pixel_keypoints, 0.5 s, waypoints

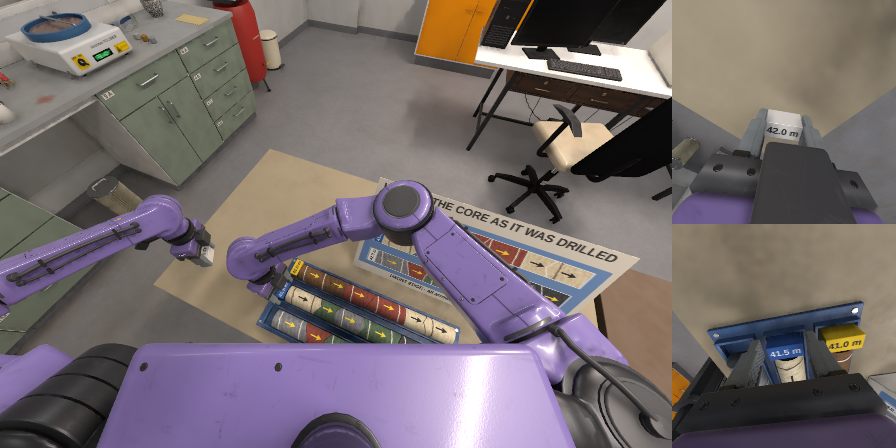R -159 189 651, 15 56 81, 40 -79 47, 60. L -379 90 659, -1 52 86, 15 85 -51, 46. Base. Head 0 59. Camera 698, 0 -52 -86

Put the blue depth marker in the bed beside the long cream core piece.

R427570482437612487450577482 L347516499369557505373532495 B500500500 E502498
